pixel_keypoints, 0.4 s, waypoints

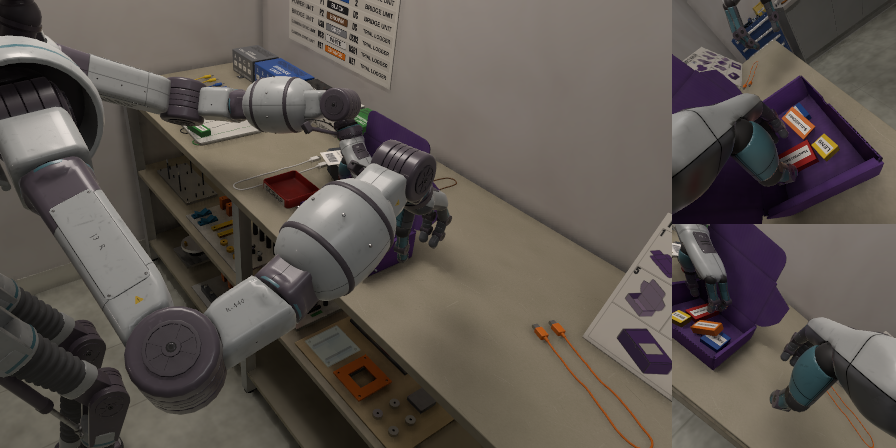R 157 40 1124, -6 81 58, 68 -40 62, 60, tips 22 18 153, 29 98 155, 6 98 155. L 49 -45 1427, -5 82 57, -58 -49 65, 53, tips 21 -22 154, 30 -94 155, 6 -95 155. Base. Camera 1697, 6 -82 -57

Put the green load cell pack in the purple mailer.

R587452500566542500590516500t500499500i500499500m500500500 L502361486492419486507435489t500500500i500499500m500500500 B500500500
